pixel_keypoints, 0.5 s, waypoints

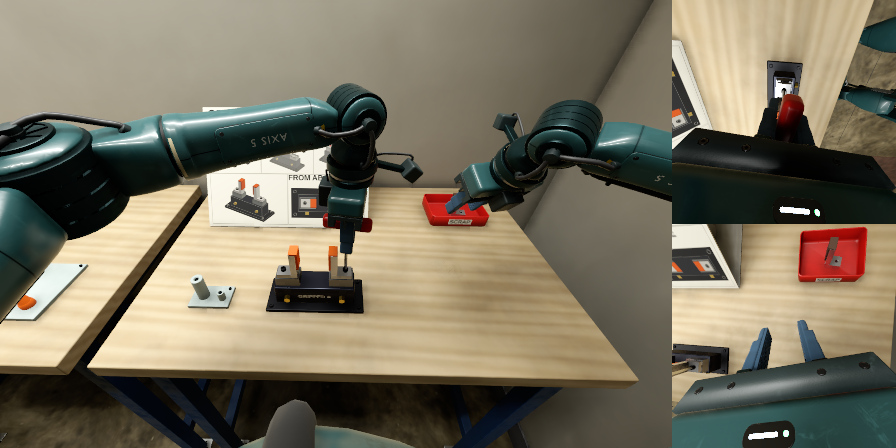R 241 -36 519, -13 33 93, 97 -13 18, 38. L 20 29 464, -1 78 63, -18 62 -77, 17. Base. Head -8 39. Camera 469, 0 -78 -63

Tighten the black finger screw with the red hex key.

R670423500 L512434498504527527515525472 E499499
